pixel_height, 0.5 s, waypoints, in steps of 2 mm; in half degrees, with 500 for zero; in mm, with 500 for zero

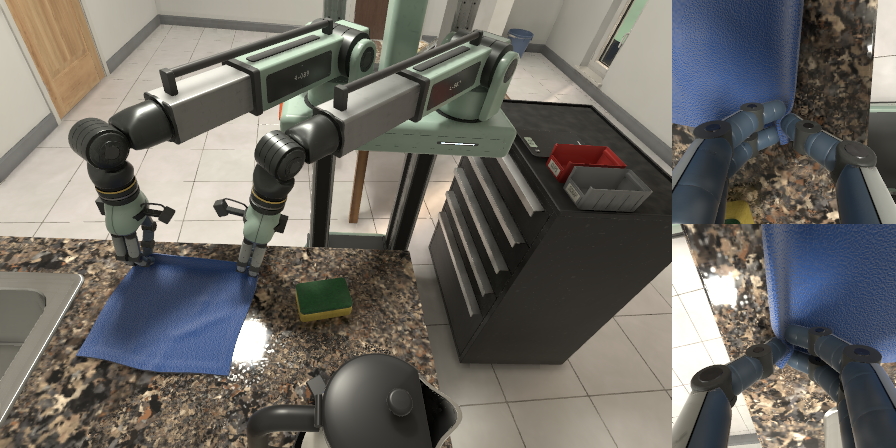R -321 567 479, 0 100 0, -8 0 -100, 0, tips 0 -7 146, 12 9 146, -12 9 146. L -121 564 466, -25 96 -9, 5 11 99, 0, tips 0 6 145, 12 -7 148, -12 -10 145. Camera 1503, 5 69 72, 100 -8 0

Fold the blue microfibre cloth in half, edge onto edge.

R124251496500501500500t500524486i500483492m500483493 L241261496500500500500t500478487i500521489m500514494
